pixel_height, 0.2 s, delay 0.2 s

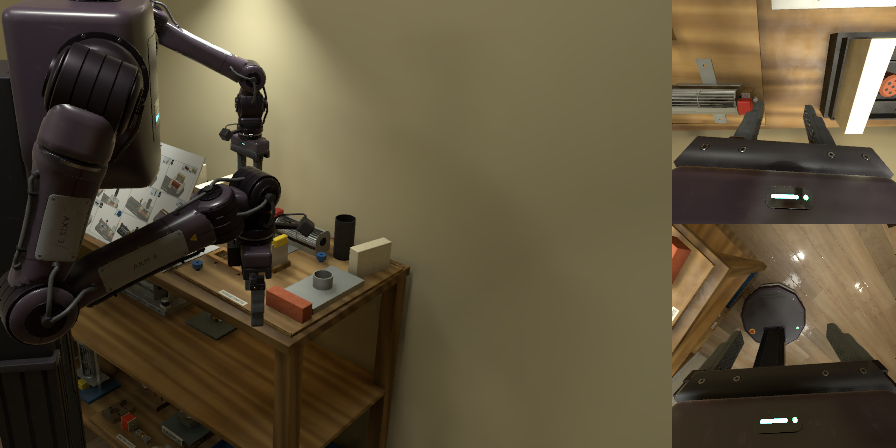R -110 589 959, 0 100 0, 21 0 -98, 110. L -201 617 1635, 0 100 0, -72 -1 69, 52. Base. Camera 776, 2 41 91, 100 -6 0

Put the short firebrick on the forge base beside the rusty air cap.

R253300187500500500500 L277189155499505499500 B500500500
